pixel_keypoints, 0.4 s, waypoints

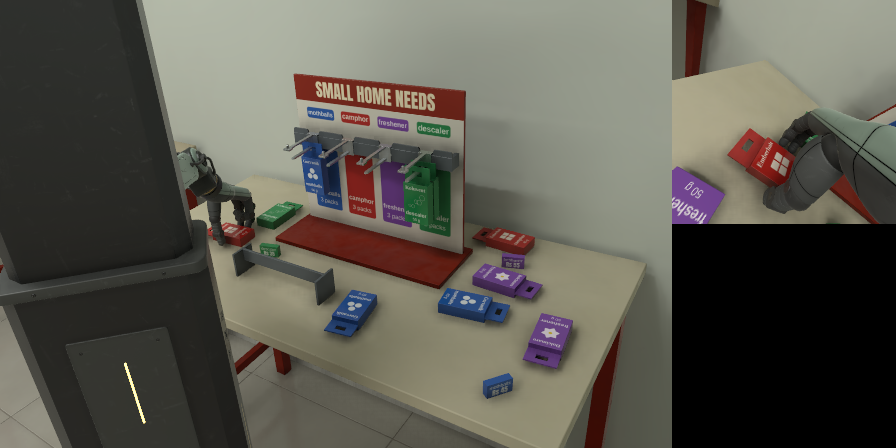R -265 16 1584, 9 88 47, 51 -45 74, 71, tips 20 11 149, 31 101 150, 8 101 150, -13 49 80. Base. Camera 1522, -9 -88 -47

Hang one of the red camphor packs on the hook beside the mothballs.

R389445500386518503407497497t500506500i500493500m500492500r500500500 B500500500
